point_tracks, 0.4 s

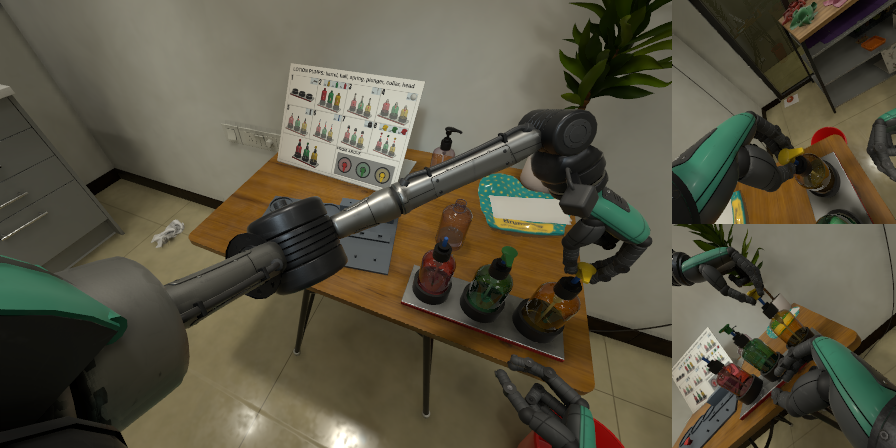R 264 222 446, -50 -49 72, 86 -40 33, 15, tips 15 32 124, 23 62 125, 6 62 125, -10 40 66, -21 39 60. L 362 67 434, 7 76 65, -93 -19 32, 7, tips 14 -34 124, 24 -58 126, 6 -54 124, -10 -41 60, -21 -41 53. Base. Head 27 39. Camera 1304, -5 -71 -71
0: (602.3, 454.6, 0.359)
1: (502.9, 377.6, 0.440)
2: (518.5, 364.5, 0.451)
3: (0.015, 0.032, 0.124)
4: (0.023, 0.062, 0.125)
5: (0.006, 0.062, 0.125)
6: (-0.010, 0.040, 0.066)
7: (-0.021, 0.039, 0.060)
10: (630.1, 202.9, 0.355)
11: (572.1, 266.5, 0.438)
12: (594.1, 270.8, 0.429)
13: (0.014, -0.034, 0.124)
14: (0.024, -0.058, 0.126)
15: (0.006, -0.054, 0.124)
16: (-0.010, -0.041, 0.060)
17: (-0.021, -0.041, 0.053)
base: (0.000, 0.000, 0.000)
head: (0.470, 0.679)

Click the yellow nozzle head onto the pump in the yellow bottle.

0: (602.3, 454.5, 0.360)
1: (502.9, 377.6, 0.440)
2: (518.5, 364.5, 0.452)
4: (0.023, 0.062, 0.126)
5: (0.006, 0.061, 0.125)
10: (629.7, 203.3, 0.356)
11: (572.5, 266.9, 0.438)
12: (593.2, 271.0, 0.430)
13: (0.014, -0.033, 0.124)
14: (0.024, -0.057, 0.126)
15: (0.006, -0.053, 0.124)
